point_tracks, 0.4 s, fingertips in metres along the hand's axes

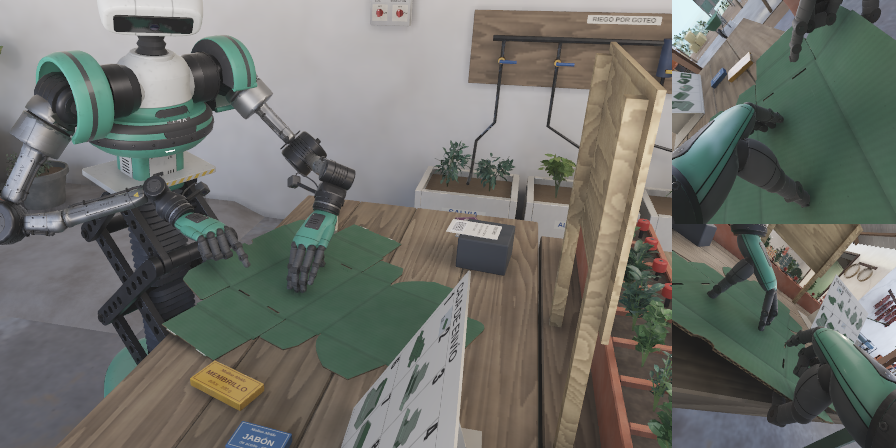R -233 91 1230, 33 93 16, 75 -16 -64, 45, tips 16 16 107, 18 108 123, 6 44 74, -10 41 66, -22 39 59. L -62 106 1252, 0 92 39, 49 -34 80, 96, tips 15 12 123, 21 -106 124, 3 -106 125, -13 -107 122, -28 -104 102. Base. Camera 1406, 0 -91 -41
0: (204.6, 213.0, 1.211)
1: (216.1, 267.3, 1.251)
2: (235.3, 263.8, 1.209)
3 thumb: (0.016, 0.016, 0.107)
4 index: (0.018, 0.108, 0.123)
5 middle: (0.006, 0.044, 0.074)
6 ring: (-0.010, 0.041, 0.066)
7 little: (-0.022, 0.039, 0.059)
10: (305.2, 220.9, 1.205)
11: (320.3, 261.4, 1.298)
12: (291.7, 283.5, 1.206)
13 thumb: (0.015, 0.012, 0.123)
14 index: (0.021, -0.106, 0.124)
15 middle: (0.003, -0.106, 0.125)
16 ring: (-0.013, -0.107, 0.122)
17 little: (-0.028, -0.104, 0.102)
base: (0.000, 0.000, 0.000)

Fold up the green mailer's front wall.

0: (211.1, 208.1, 1.192)
1: (220.8, 263.0, 1.234)
2: (240.6, 260.7, 1.194)
3 thumb: (0.016, 0.017, 0.107)
7 little: (-0.021, 0.039, 0.059)
10: (305.3, 224.4, 1.208)
11: (320.4, 263.9, 1.302)
12: (291.9, 286.6, 1.211)
13 thumb: (0.015, 0.013, 0.123)
15 middle: (0.004, -0.109, 0.126)
